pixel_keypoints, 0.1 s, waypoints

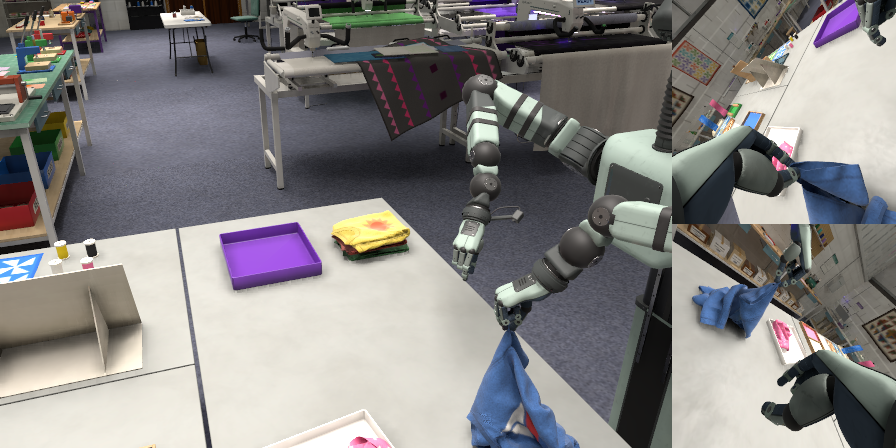R 300 111 1302, -3 93 36, -52 30 -80, 15, tips 13 20 104, 13 59 105, 6 36 62, -8 34 55. L 319 188 1059, 2 90 44, 99 3 -11, 0, tips 14 -33 103, 15 -46 104, 6 -38 53, -8 -36 47. Base. Camera 893, -3 -90 -44

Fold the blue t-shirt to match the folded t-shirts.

R628490511624562504621568507t500501500i500500500m500500500r500500500 L685521484674609487660606487t501491496i501509496m500500500r500500500 B500501500
